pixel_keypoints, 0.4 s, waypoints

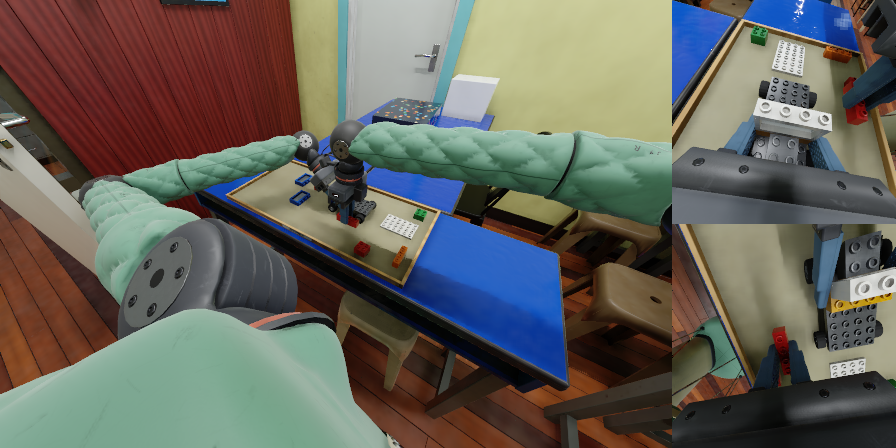R 30 -19 614, 0 73 68, 55 -57 61, 14. L 36 -79 710, 64 76 13, -55 57 -61, 63. Camera 1218, 0 -73 -68

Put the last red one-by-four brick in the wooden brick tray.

R508447504504504511509498497 L486417500504471504516453496
